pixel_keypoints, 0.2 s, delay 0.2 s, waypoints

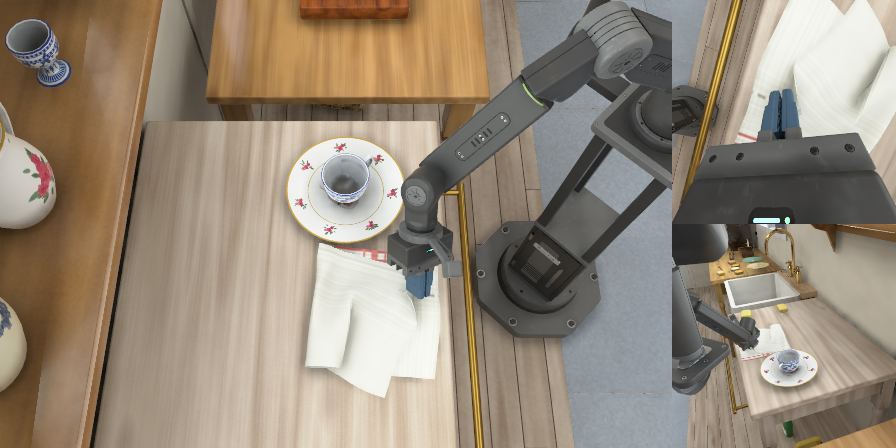R 139 106 1048, 3 88 48, -85 28 -46, 2. Camera 1039, -2 -40 -92

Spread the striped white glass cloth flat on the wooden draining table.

R584491507590580507577588504
